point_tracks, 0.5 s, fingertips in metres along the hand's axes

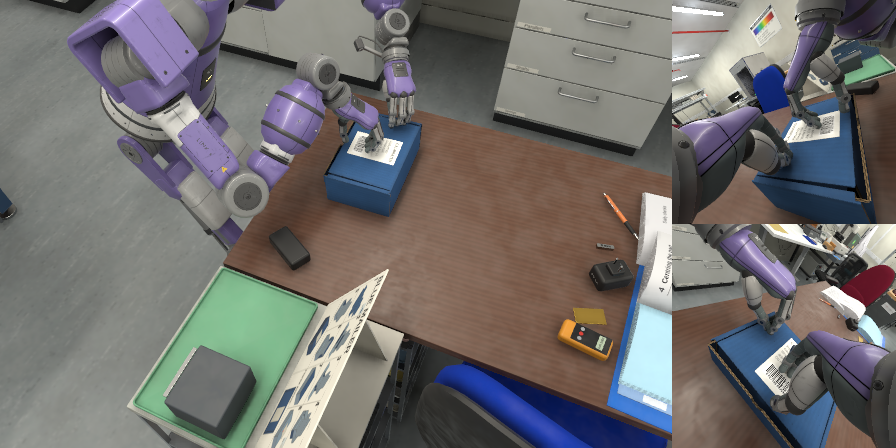R 50 -199 1299, -9 58 81, 99 12 3, 37, tips 14 21 124, 21 73 126, 4 73 125, -13 73 122. L 138 -248 1339, 0 84 53, -19 -53 83, 0, tips 15 -47 122, 21 -53 126, 5 -48 124, -13 -51 122. Base. Camera 1771, -4 -60 -80
0: (363.1, 99.4, 1.202)
1: (344.2, 136.8, 1.299)
2: (368.1, 139.7, 1.300)
3 thumb: (0.014, 0.021, 0.124)
4 index: (0.021, 0.073, 0.126)
5 middle: (0.004, 0.073, 0.125)
6 ring: (-0.013, 0.073, 0.122)
10: (395.2, 71.1, 1.275)
11: (391.0, 118.9, 1.347)
12: (393.3, 121.9, 1.330)
13 thumb: (0.015, -0.047, 0.122)
14 index: (0.021, -0.053, 0.126)
15 middle: (0.005, -0.048, 0.124)
16 ring: (-0.013, -0.051, 0.122)
base: (0.000, 0.000, 0.000)

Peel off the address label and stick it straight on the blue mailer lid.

0: (350.2, 98.6, 1.211)
1: (331.7, 135.8, 1.307)
2: (355.0, 138.8, 1.310)
3 thumb: (0.015, 0.021, 0.124)
4 index: (0.021, 0.071, 0.126)
10: (395.2, 71.6, 1.276)
11: (390.9, 119.2, 1.348)
12: (393.2, 122.4, 1.331)
13 thumb: (0.019, -0.072, 0.109)
14 index: (0.020, -0.035, 0.117)
15 middle: (0.005, -0.042, 0.121)
16 ring: (-0.013, -0.052, 0.122)
